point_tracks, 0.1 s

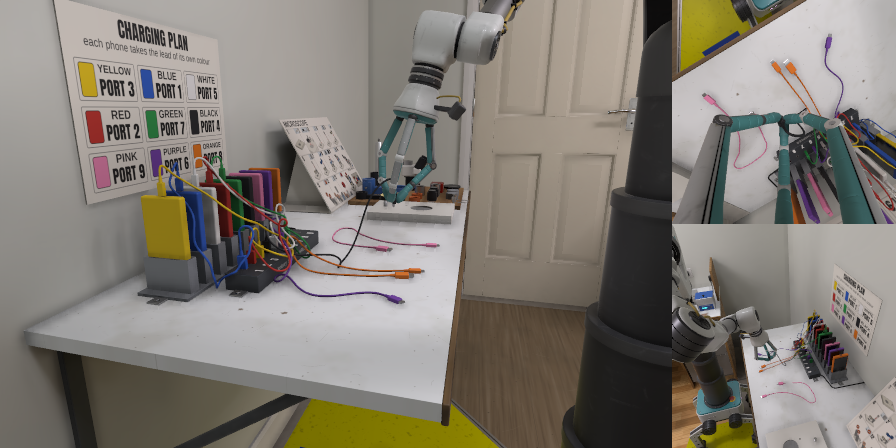R 105 -51 815, -25 95 17, -94 -20 -29, 0, tips 0 -11 197, 3 2 198, -3 2 198. Base. Camera 286, -2 -97 -25
0: (409.5, 131.8, 0.795)
1: (396.2, 196.6, 0.818)
2: (386.5, 194.3, 0.812)
3: (0.000, -0.011, 0.197)
4: (0.003, 0.002, 0.198)
5: (-0.003, 0.002, 0.198)
base: (0.000, 0.000, 0.000)

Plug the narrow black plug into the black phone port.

0: (383.8, 117.3, 0.805)
1: (387.7, 185.2, 0.837)
2: (350.8, 177.5, 0.799)
3: (0.000, 0.022, 0.181)
4: (-0.040, -0.023, 0.168)
5: (0.040, -0.023, 0.168)
